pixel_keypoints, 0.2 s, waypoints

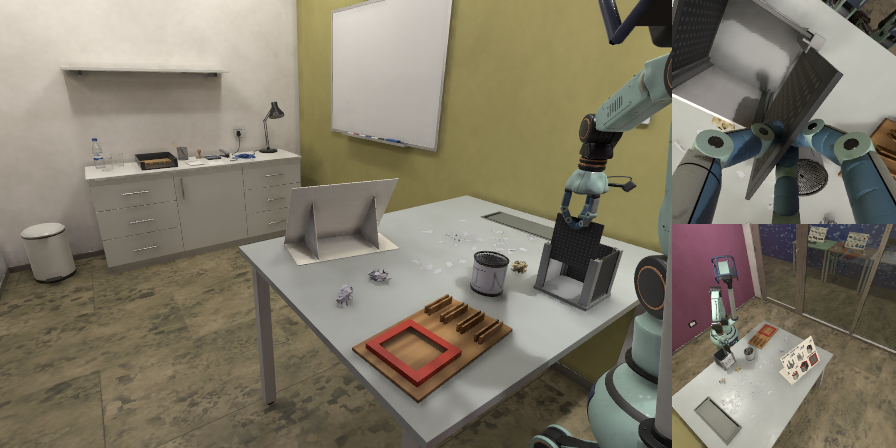R 657 -1 1014, 0 93 36, -83 20 -51, 0, tips 0 -8 146, 5 6 145, -4 5 146. Base. Camera 594, 1 -93 -36

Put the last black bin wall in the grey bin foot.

R747443506742503516732510495t500532476i467479466m533478464 B500500500
